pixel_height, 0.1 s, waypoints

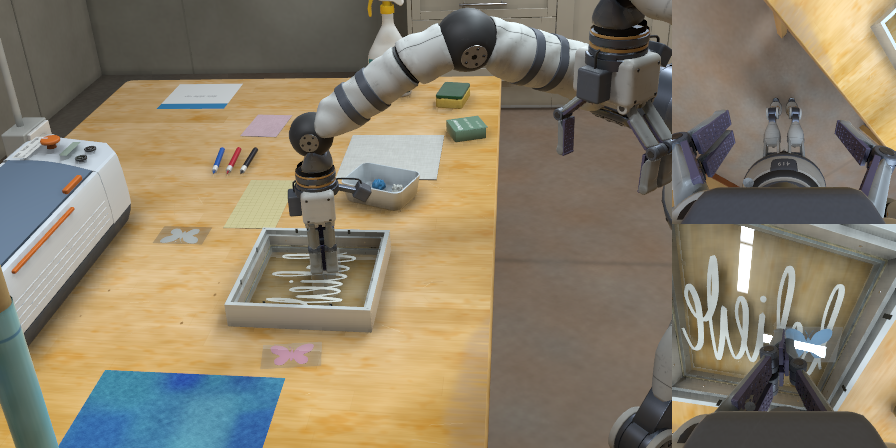R -77 745 1215, 0 100 0, -5 0 100, 0. L 290 466 930, 0 100 0, -57 0 82, 120. Camera 773, -4 48 87, 100 8 0

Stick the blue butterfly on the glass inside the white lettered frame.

R323256033500501500500 L606169308
